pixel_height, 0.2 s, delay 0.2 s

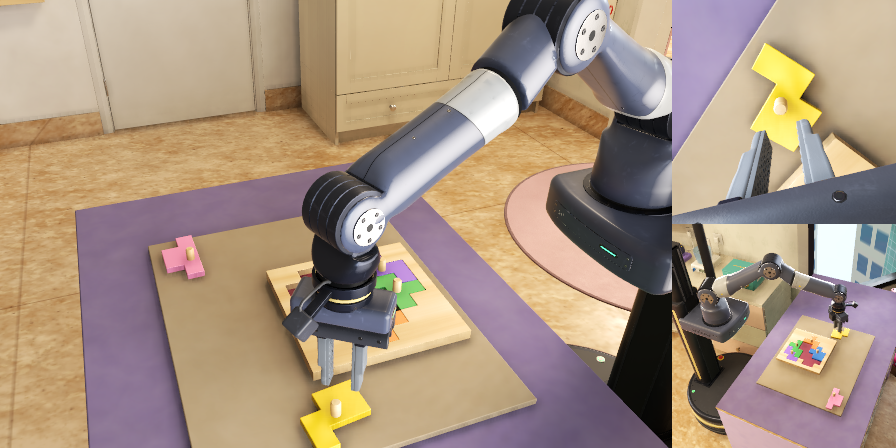R 8 556 536, -1 100 -3, -96 0 27, 26. Base. Camera 621, 0 54 84, 100 0 0

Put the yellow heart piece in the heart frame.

R335391057503490500500 B500500500
